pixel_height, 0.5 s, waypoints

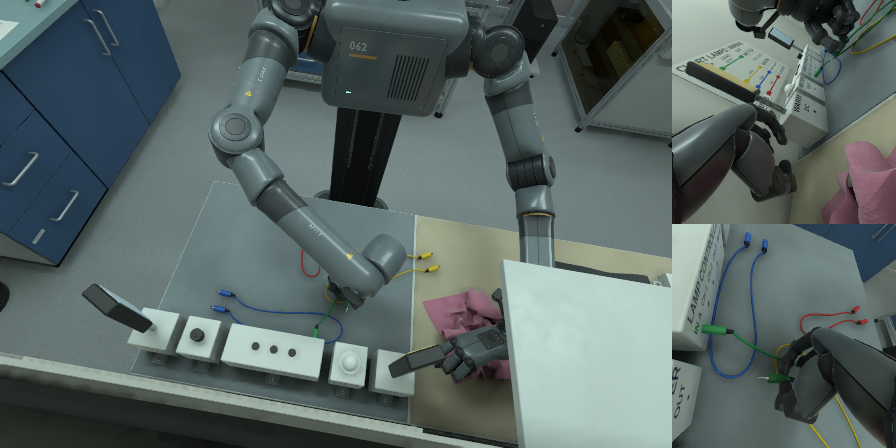R 86 758 235, 24 92 -31, -71 39 59, 0, tips 16 34 107, 24 53 109, 6 45 63, -14 43 56. L 285 719 76, -32 82 -47, 90 41 11, 11, tips 17 -27 108, 26 -66 109, 6 -44 75, -13 -40 67. Base. Camera 793, 6 86 50, 100 -7 0

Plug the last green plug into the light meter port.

R355303027499491497501t504513494i499488492m500500499r500501499 L447369074500500500499t500500500i500501500m500500500r500500500 B500500500
